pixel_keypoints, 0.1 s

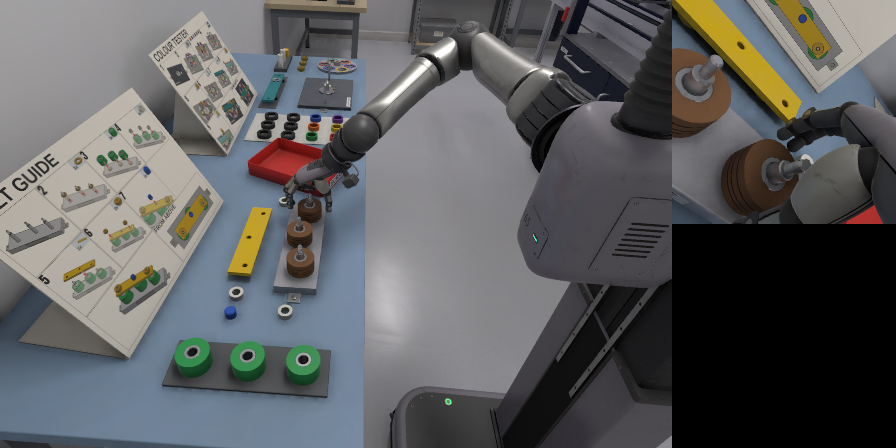R -57 -40 891, -3 76 64, -98 -14 12, 68, tips 12 -1 104, 20 80 105, 5 80 105, -8 34 55. Base. Camera 1396, 3 -77 -64

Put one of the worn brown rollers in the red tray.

R472402504492477504455470503t500501500i500499500m500500500r500500500 B500500500
